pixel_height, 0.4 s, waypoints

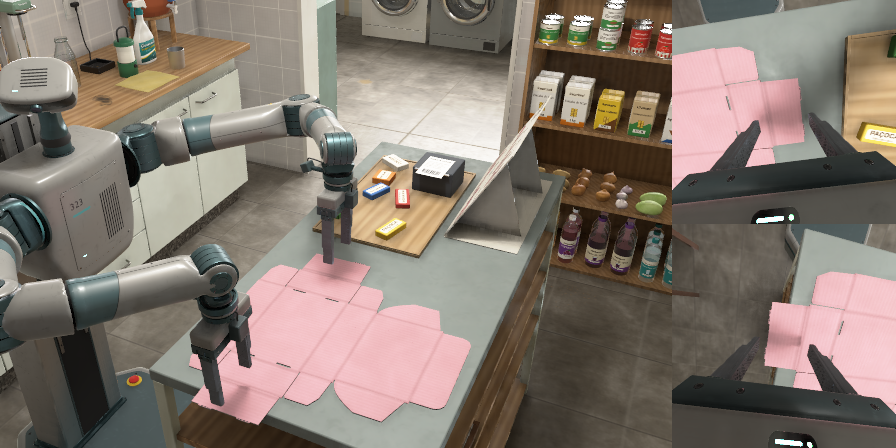R -209 933 965, 2 100 5, 41 -5 91, 90. L -11 933 1401, -2 100 -5, 41 5 91, 90. Base. Camera 992, -1 52 85, 100 1 0

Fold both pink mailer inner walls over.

R230387036500501499500 L336256036 B500500500
